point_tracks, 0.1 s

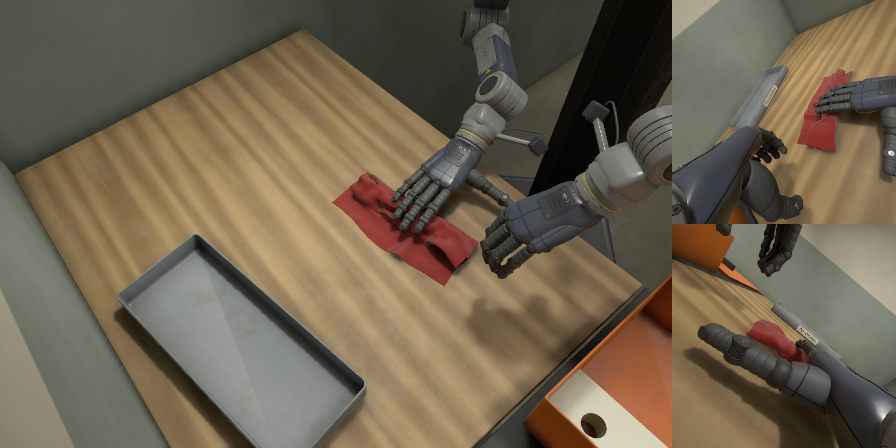R 183 -13 966, -22 78 58, -63 34 -70, 96, tips 123 19 41, 26 143 96, 4 154 102, -18 145 97, -40 124 84. L 263 35 764, 5 58 81, 99 -12 3, 62, tips 15 -9 124, 21 -85 126, 4 -85 125, -13 -86 121, -28 -88 109. Base. Camera 1574, -5 -58 -81
0: (459.6, 159.5, 0.896)
1: (451.2, 205.8, 1.006)
2: (419.4, 227.2, 0.925)
3: (0.123, 0.019, 0.041)
4: (0.026, 0.143, 0.096)
5: (0.004, 0.154, 0.102)
6: (-0.018, 0.145, 0.097)
7: (-0.040, 0.124, 0.084)
10: (541.4, 195.5, 0.666)
11: (547.1, 243.9, 0.765)
12: (491.0, 251.1, 0.762)
13: (0.015, -0.009, 0.124)
14: (0.021, -0.085, 0.126)
15: (0.004, -0.085, 0.125)
16: (-0.013, -0.086, 0.121)
17: (-0.028, -0.088, 0.109)
base: (0.000, 0.000, 0.000)

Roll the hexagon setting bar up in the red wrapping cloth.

0: (459.0, 163.4, 0.903)
1: (451.0, 208.9, 1.014)
2: (419.2, 230.5, 0.933)
3: (0.124, 0.019, 0.041)
4: (0.027, 0.143, 0.097)
5: (0.004, 0.153, 0.102)
6: (-0.018, 0.144, 0.097)
7: (-0.040, 0.123, 0.085)
10: (541.6, 195.4, 0.666)
11: (547.2, 243.8, 0.765)
12: (491.1, 251.0, 0.762)
